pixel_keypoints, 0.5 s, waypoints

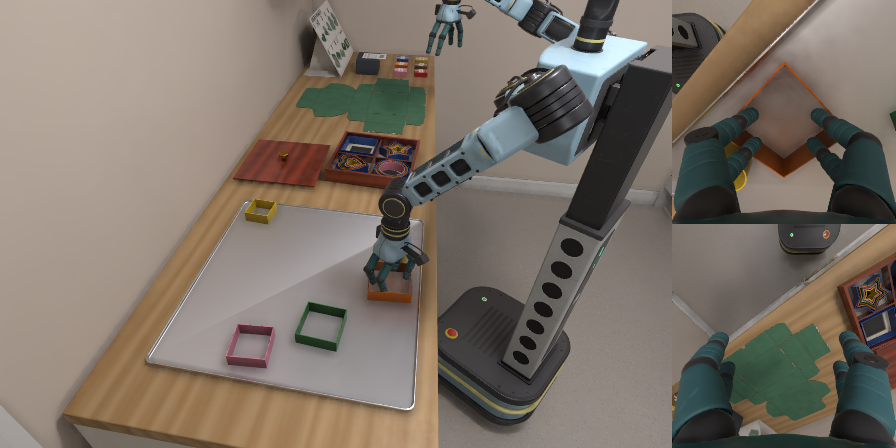R 370 -604 1430, 1 78 63, -71 44 -54, 112, tips 19 -66 131, 19 66 131, -19 66 131, -19 -66 131. L 124 122 968, 0 78 63, -78 39 -49, 54, tips 18 35 131, 19 -34 131, -19 -34 131, -19 34 131. Base. Camera 1589, 0 -78 -63

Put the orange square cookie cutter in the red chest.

R613176501618228501596241501 L558512489532592475573553505t503533495i500454489m500453488r500545489 B500500500
